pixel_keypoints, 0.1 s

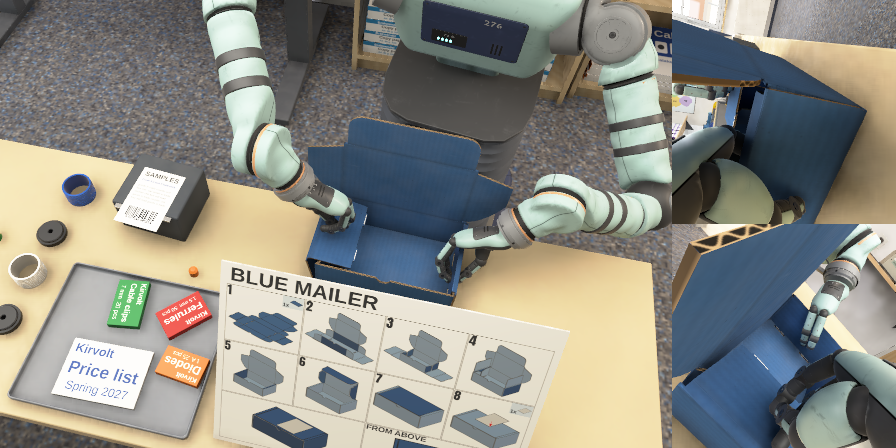R -8 3 1020, -1 55 84, 97 22 -13, 0, tips 14 50 96, 18 52 102, 4 30 98. L 199 86 1027, -22 84 50, 96 27 -5, 4, tips 13 -36 102, 17 -52 103, 3 -53 103. Base. Camera 1717, 2 -54 -84

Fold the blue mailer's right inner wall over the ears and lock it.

R493442511486505510498510510t503513490i499486496m500500500 L642486502624581503613576502t506474485i500515494m501508497 B500500500
